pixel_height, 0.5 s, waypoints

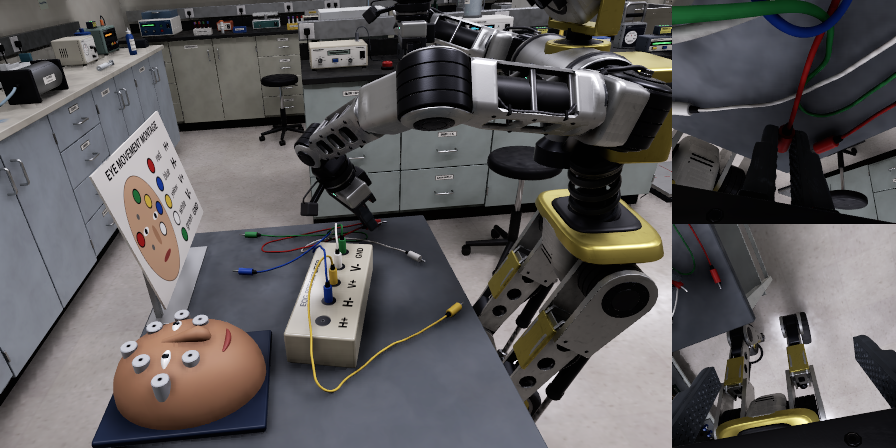R 147 210 1003, 0 100 0, 6 0 100, 110. L 44 441 818, 43 87 24, -48 0 88, 11. Base. Camera 487, -2 48 88, 100 5 0

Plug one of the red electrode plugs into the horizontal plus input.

R410081278500500500500 L367213064502501500489 B500500500
